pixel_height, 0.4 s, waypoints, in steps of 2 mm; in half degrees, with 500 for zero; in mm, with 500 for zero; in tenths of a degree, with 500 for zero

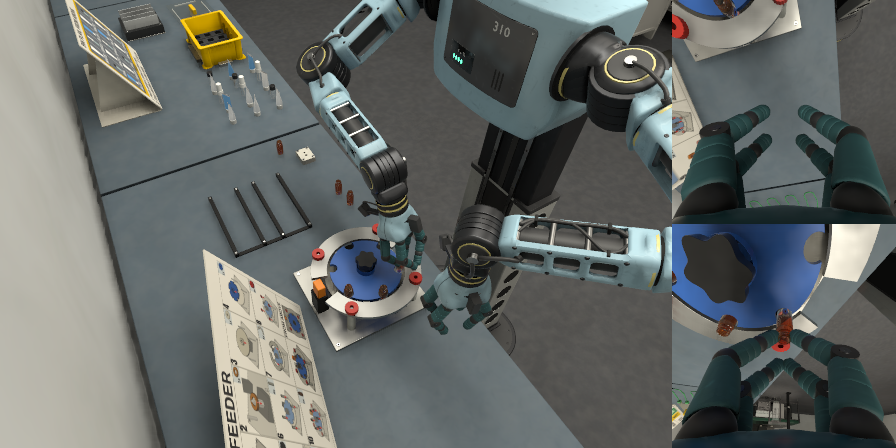R 133 779 572, 27 94 -22, 62 0 78, 9, tips 18 -12 131, 19 13 130, -19 5 130, -19 -7 131. L 189 722 406, 0 100 0, 98 0 21, 28, tips 19 22 131, 19 -22 132, -19 -22 131, -19 22 131. Base. Camera 1753, -1 76 65, 100 2 0

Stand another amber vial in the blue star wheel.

R406261483500500500491t500504498i500493497m500493497r500507497 L451315515500500500501t500500500i500499500m500500500r500499500 B500500500
